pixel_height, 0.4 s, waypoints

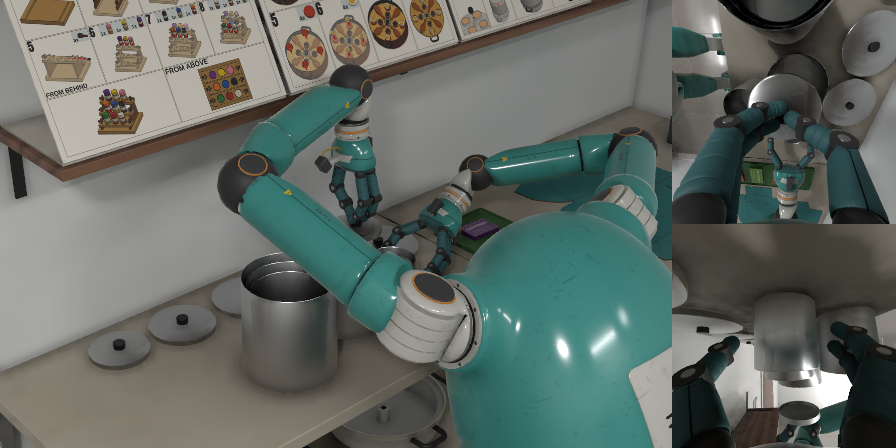R 151 1051 1810, -60 57 -55, 68 0 -74, 100, tips 0 -59 145, 12 58 147, -12 58 147. L 44 877 1683, 5 100 -4, -68 6 73, 0, tips 0 9 143, 12 -5 144, -12 -12 146. Base. Camera 1110, 1 47 88, 100 -1 0

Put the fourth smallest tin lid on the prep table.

R431253069500500500501t500500500i500500500m500500500 L318231232498500499501t500482489i500513493m500519491 B500500500
